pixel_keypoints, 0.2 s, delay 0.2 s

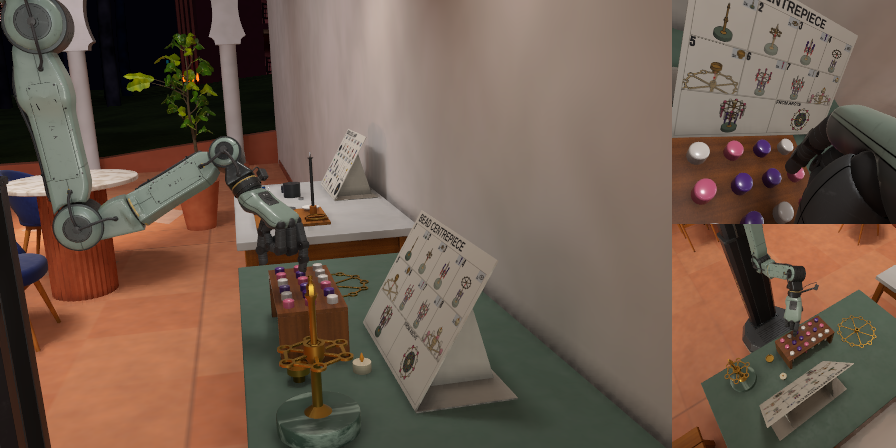R -116 81 1412, 4 97 23, 82 10 -57, 62, tips 20 0 149, 20 110 150, 8 52 90, -13 48 80. Camera 594, -5 -97 -23

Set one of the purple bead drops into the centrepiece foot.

R443481501436558496457563506t500517500i500486500m500500499r500499499
